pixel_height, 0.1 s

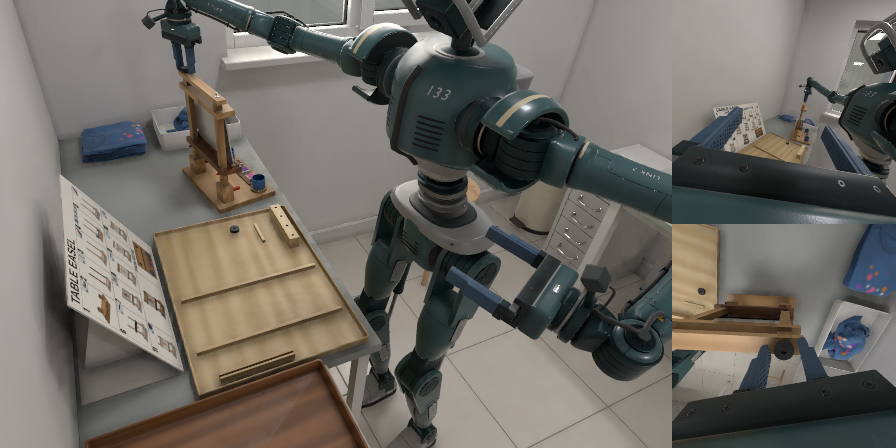R -392 518 1361, 1 100 -1, -80 2 60, 38. L 221 434 508, -77 -14 62, 63 0 78, 110. Base. Camera 876, 4 61 79, 100 -6 0

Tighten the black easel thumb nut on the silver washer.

R185066358499468500500 B500500500
